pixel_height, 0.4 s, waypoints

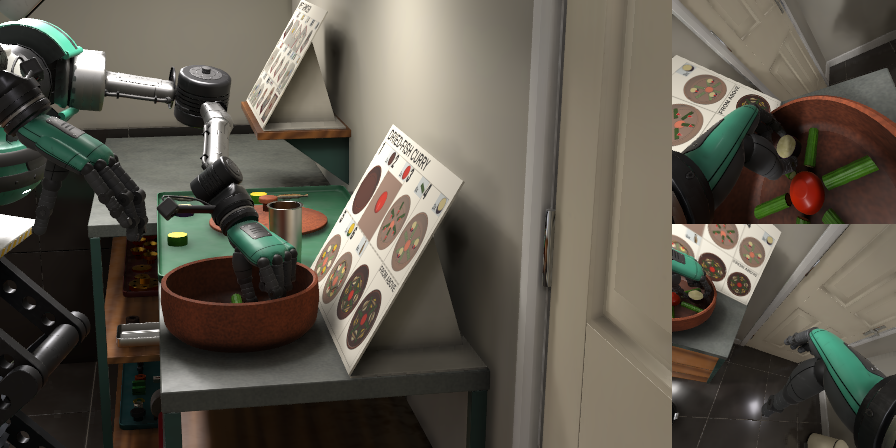R -289 335 1197, 1 100 0, 100 -1 -9, 96, tips 15 -12 123, 21 106 124, 4 106 125, -13 107 122, -28 104 102. L -103 539 1455, 13 98 -17, -62 21 75, 22, tips 15 -21 124, 15 -71 125, 7 -45 62, -10 -43 56, -22 -42 51. Base. Camera 582, 0 27 96, 100 0 0

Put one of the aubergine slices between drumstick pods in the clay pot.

R088224247t500500500i500500500 L266320030500500500501t500501500i500499500m500500500r500501500l501500500 B500500500
